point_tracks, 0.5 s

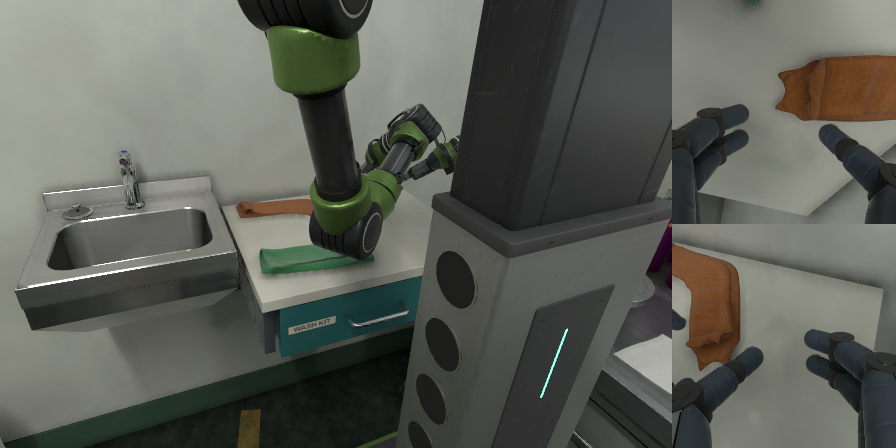R 205 -135 1124, -60 32 74, 66 -33 68, 34, tips 0 -26 146, 12 25 147, -12 25 147. L 101 -73 1072, -12 78 62, -80 -45 41, 57, tips 0 37 145, 12 -36 147, -12 -36 147. Base. Camera 1337, 4 -89 -46
0: (444.5, 154.5, 1.035)
1: (404.4, 176.4, 1.106)
2: (414.9, 171.5, 1.142)
3: (0.000, -0.026, 0.146)
4: (0.012, 0.025, 0.147)
5: (-0.012, 0.025, 0.147)
10: (382.3, 154.7, 0.998)
11: (361.4, 189.1, 1.088)
12: (385.9, 201.3, 1.057)
13: (0.000, 0.037, 0.145)
14: (0.012, -0.036, 0.147)
15: (-0.012, -0.036, 0.147)
base: (0.000, 0.000, 0.000)

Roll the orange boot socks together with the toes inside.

0: (444.5, 154.5, 1.036)
1: (404.3, 176.4, 1.106)
2: (414.8, 171.5, 1.142)
4: (0.012, 0.024, 0.147)
10: (368.0, 176.5, 1.052)
11: (348.5, 208.2, 1.139)
12: (371.7, 220.4, 1.107)
13: (0.000, 0.038, 0.146)
14: (0.012, -0.037, 0.147)
15: (-0.012, -0.037, 0.147)
